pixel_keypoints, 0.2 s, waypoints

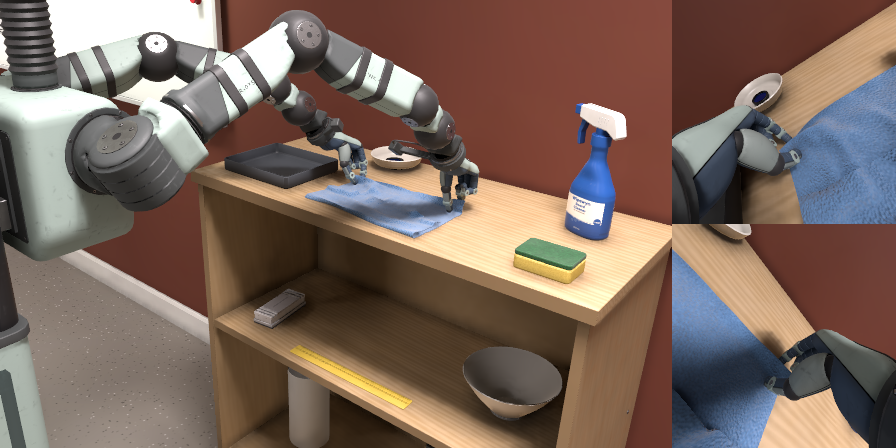R 228 -39 1284, 3 90 43, 68 -33 65, 10, tips 13 23 104, 13 55 105, 5 36 62, -8 34 56. L 47 -97 1422, 29 94 16, -63 31 -71, 4, tips 14 -27 103, 13 -52 104, 6 -36 58, -8 -34 53. Camera 1361, 1 -92 -39

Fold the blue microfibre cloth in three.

R619381499613472500619466497t500504500i500496500m500500500r500500501 L504349498515434497524428500t500500501i500499501m499500499r500500498
